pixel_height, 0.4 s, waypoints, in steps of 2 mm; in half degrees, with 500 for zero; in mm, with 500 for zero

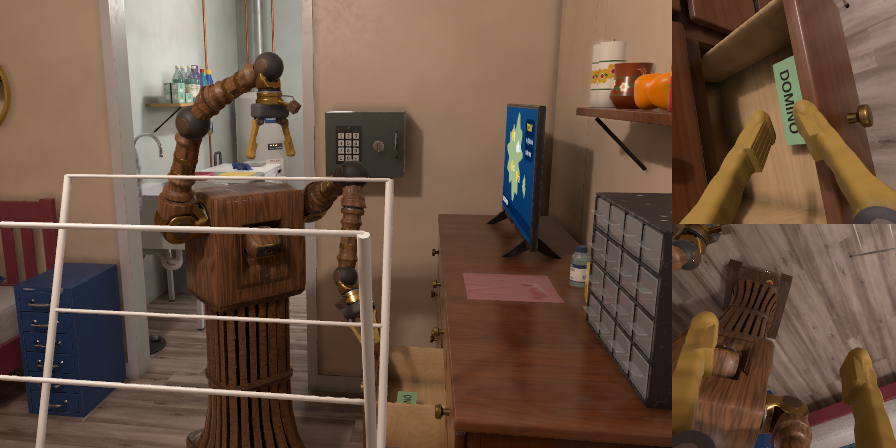R -164 133 1519, 0 100 0, -80 0 -59, 100. L 95 660 1565, 34 72 -60, -86 49 10, 18. Camera 1427, 0 20 98, 100 1 0

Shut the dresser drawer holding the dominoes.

R270152647500500500500 L363343380502499489491
